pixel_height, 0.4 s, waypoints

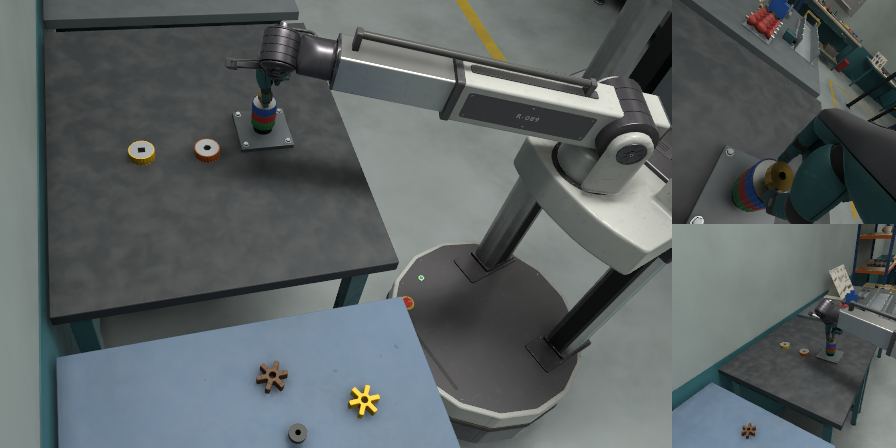R -16 903 1035, 0 100 -1, -6 0 100, 12, tips 13 22 122, 15 67 123, 7 32 72, -8 28 66, -17 31 57. Base. Camera 1015, 12 78 61, 99 -15 0

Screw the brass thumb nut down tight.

R263093111500394500507t502497500i500507500m500502507r500501506l499500508 B500500500
